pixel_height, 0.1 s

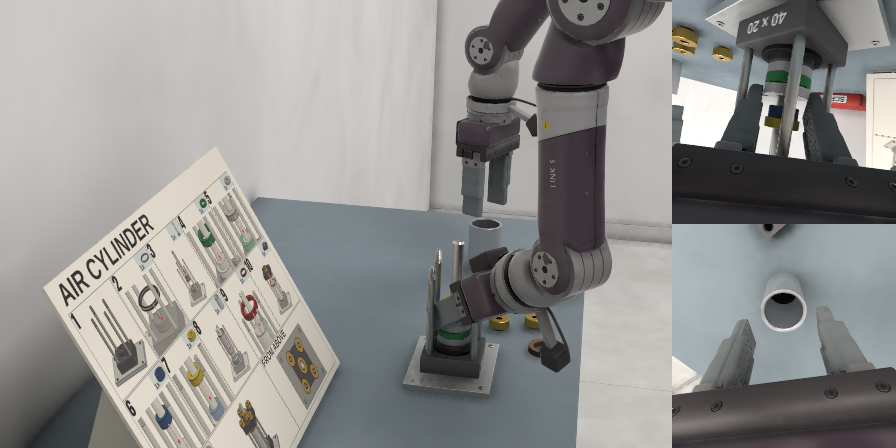R 219 530 1520, 0 100 -1, -61 -1 -79, 59. L 145 557 1202, -43 57 70, -85 0 -53, 40. Base. Camera 633, 0 35 94, 100 -1 0

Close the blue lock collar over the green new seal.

R484200103 L454310076499500500512
